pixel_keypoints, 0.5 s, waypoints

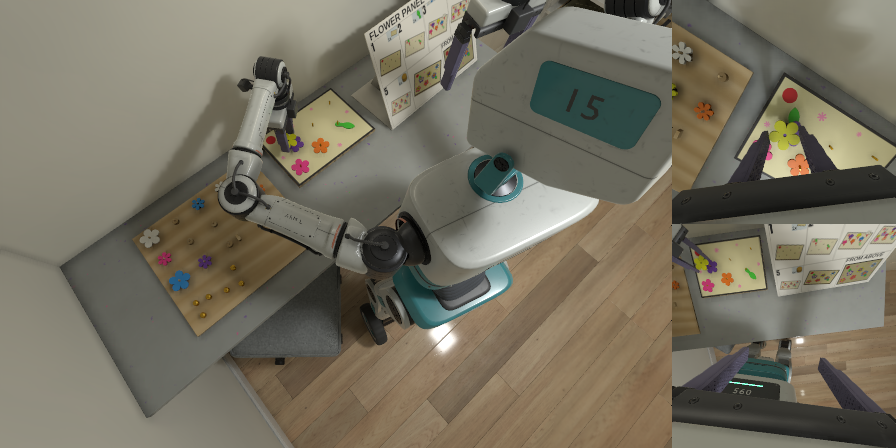R 288 -316 708, 2 35 94, 90 -41 13, 128. L -144 -252 1025, 2 36 93, 16 -92 35, 53. Base. Camera 930, -2 -35 -94

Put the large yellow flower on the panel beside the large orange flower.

R662190499607288499668251500 L468302532475331527470356532 B501500500
